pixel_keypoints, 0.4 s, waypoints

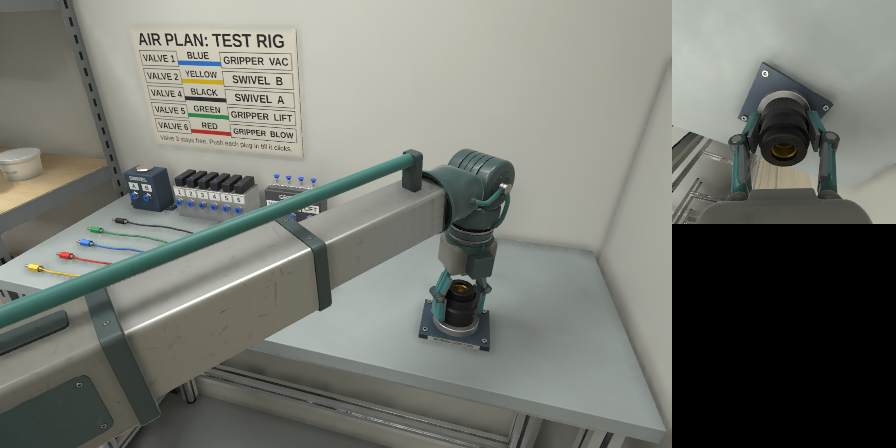R 200 136 678, 2 87 49, 97 -14 21, 56. Camera 494, -2 -87 -49

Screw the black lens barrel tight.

R630530500594630498645615502
